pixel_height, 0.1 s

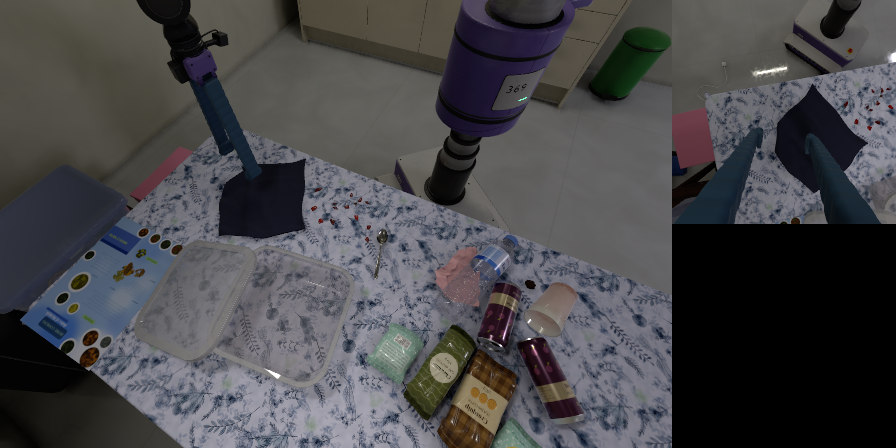R -309 637 627, 1 100 -1, 69 -1 -73, 110. Camera 720, -4 85 53, 100 5 0

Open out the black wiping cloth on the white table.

R238158083500500501500
